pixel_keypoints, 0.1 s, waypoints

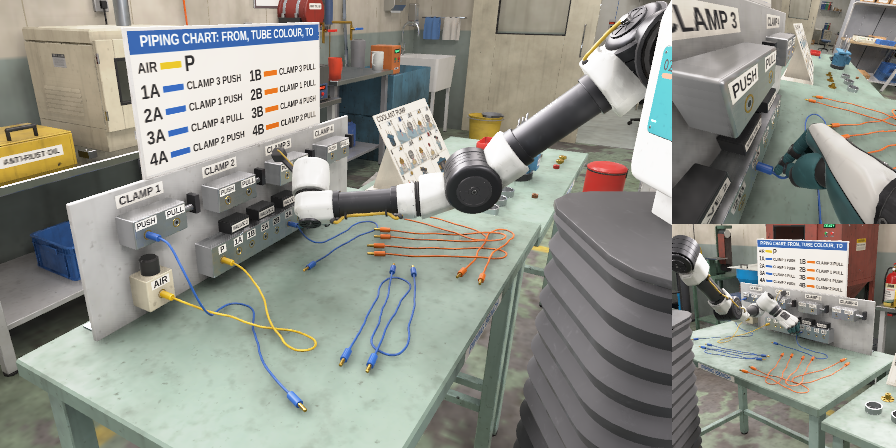R -77 1 1222, -40 69 60, 59 -31 75, 0, tips 9 55 120, 18 44 123, 6 47 63, -10 43 56, -22 42 51. Base. Camera 528, 1 -92 -38

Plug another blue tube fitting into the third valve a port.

R485443499462502495469496500t507493500i500503498m500498505r500499504l501498503 B500500500
